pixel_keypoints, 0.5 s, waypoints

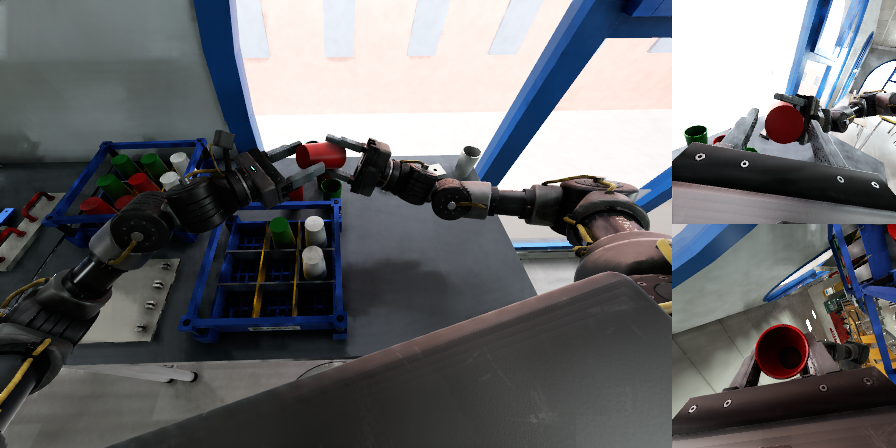R -19 -146 530, -95 -28 -17, -32 73 60, 56. L -56 -128 493, 80 -46 39, 60 65 -47, 68. Base. Head -17 54. Camera 1450, 0 -58 -81

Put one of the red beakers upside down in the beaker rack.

R542421499495372505485415494 L416437505481412520464389490 B500500500
